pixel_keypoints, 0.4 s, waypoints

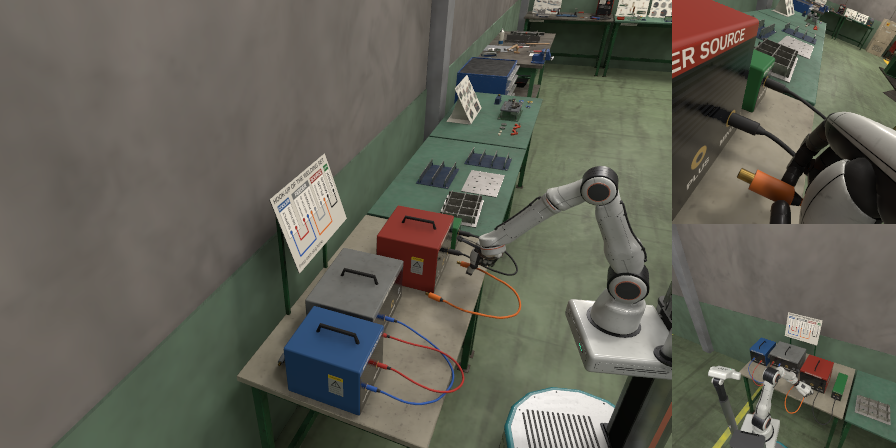R 568 190 2039, -20 75 63, 48 -49 73, 6, tips 25 46 154, 26 84 155, 9 64 89, -14 61 79, -31 59 72. Base. Camera 1318, -3 -85 -52

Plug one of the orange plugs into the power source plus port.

R641537505631570506632567501t501520491i503481490m500500500r500500500l501500500 B500500500
